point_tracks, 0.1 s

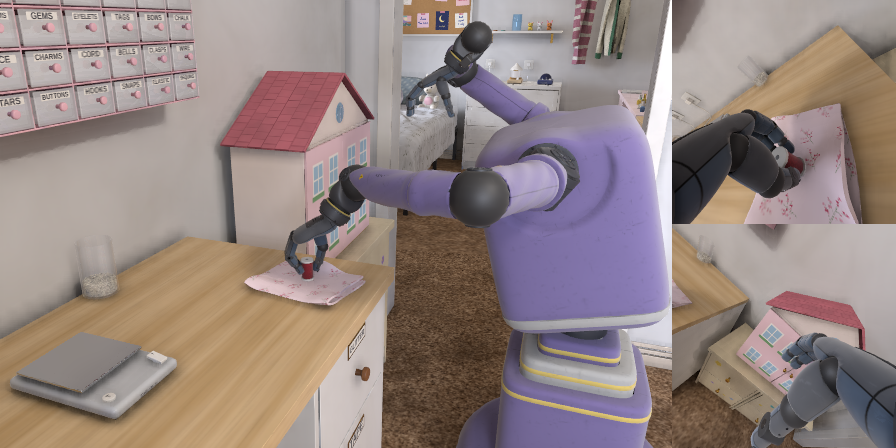R 236 -280 1403, 1 94 33, -93 -12 35, 83, tips 17 -11 104, 26 92 107, 7 92 107. L -58 85 1157, 1 95 32, 99 -4 11, 17, tips 17 -24 105, 26 -57 106, 7 -57 106. Camera 507, -1 -94 -33
0: (432.0, 60.6, 1.363)
1: (450.3, 111.5, 1.385)
2: (409.6, 109.6, 1.421)
3: (0.017, -0.011, 0.104)
4: (0.026, 0.092, 0.107)
5: (0.007, 0.092, 0.107)
10: (305.7, 208.6, 1.118)
11: (315.9, 263.8, 1.159)
12: (298.0, 264.7, 1.155)
13: (0.017, -0.024, 0.105)
14: (0.026, -0.057, 0.106)
15: (0.007, -0.057, 0.106)

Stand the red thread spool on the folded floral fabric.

0: (432.2, 60.5, 1.363)
1: (450.3, 111.5, 1.385)
2: (409.7, 109.6, 1.421)
10: (305.6, 210.9, 1.119)
11: (312.2, 266.2, 1.159)
12: (301.6, 266.8, 1.157)
13: (0.017, -0.029, 0.104)
14: (0.026, -0.052, 0.105)
15: (0.007, -0.055, 0.106)
